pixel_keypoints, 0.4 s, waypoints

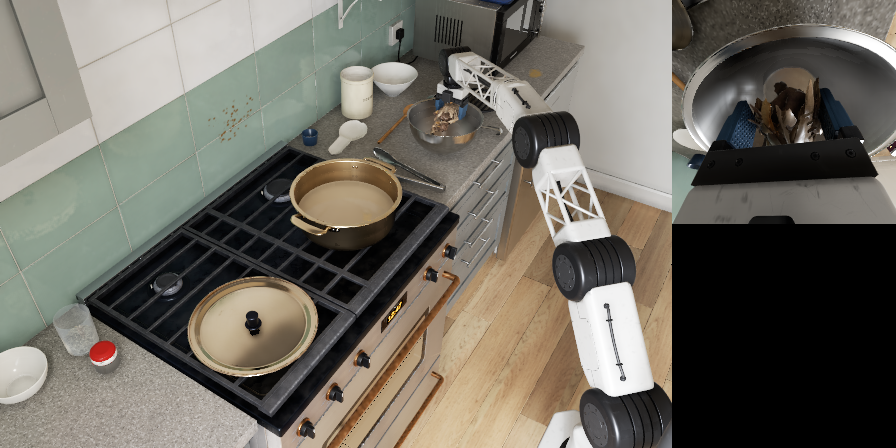R 399 -392 2247, 3 76 65, 81 36 -46, 76. Camera 1285, -2 -76 -65

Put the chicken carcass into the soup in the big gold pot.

R617250470602294470624304472
